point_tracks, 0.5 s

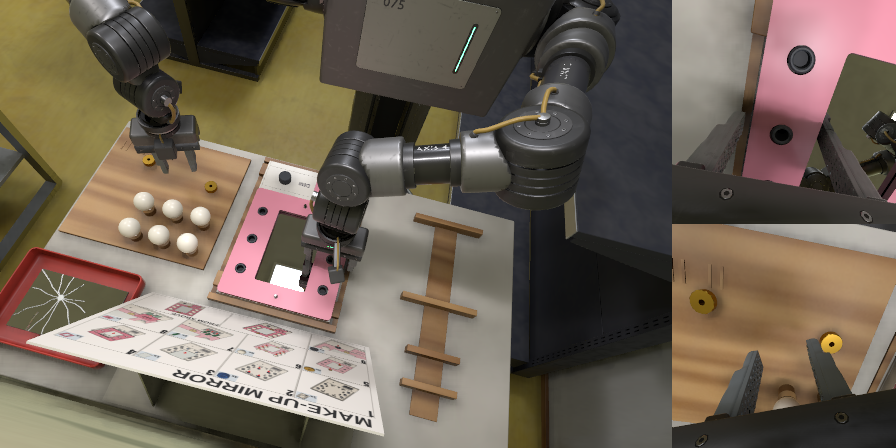R -320 -119 821, -10 47 88, 98 -9 16, 44. L -12 70 799, -10 47 88, -97 -25 3, 74. Base. Camera 767, 10 -47 -88
0: (161.5, 124.3, 0.716)
1: (161.5, 165.7, 0.816)
2: (194.4, 163.4, 0.826)
10: (334.9, 230.6, 0.694)
11: (306.2, 252.1, 0.800)
12: (352.2, 264.1, 0.798)
base: (0.000, 0.000, 0.000)

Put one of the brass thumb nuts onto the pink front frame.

0: (161.5, 124.3, 0.716)
1: (161.5, 165.7, 0.816)
2: (194.3, 163.4, 0.826)
10: (349.2, 213.2, 0.637)
11: (316.2, 238.8, 0.743)
12: (365.8, 251.7, 0.741)
